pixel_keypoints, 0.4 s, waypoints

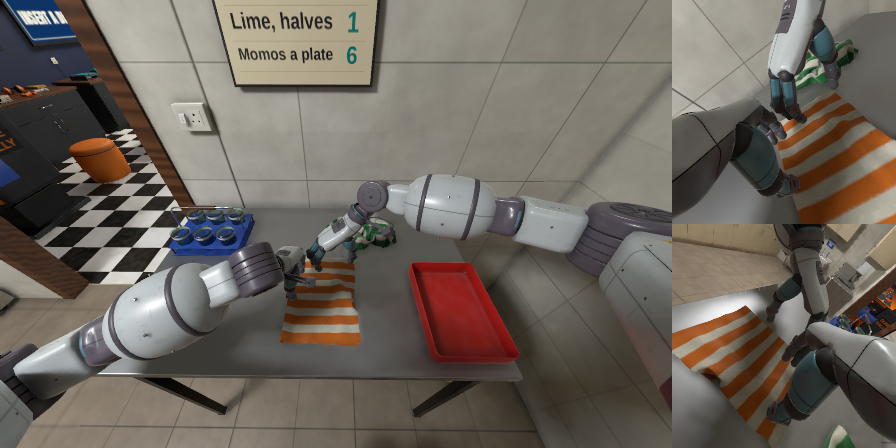R -4 119 701, 0 73 69, -97 15 -17, 81, tips 21 7 153, 30 109 155, 6 108 154. L -117 168 656, 1 73 68, -6 68 -73, 70, tips 21 -13 153, 30 -104 155, 6 -103 154. Base. Head 0 43. Camera 1501, 0 -73 -68

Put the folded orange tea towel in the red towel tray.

R501523484513553497488571473t500505500i500498500m500495500 L453545501456607496462563506t500500500i500500500m500499500 B500500500
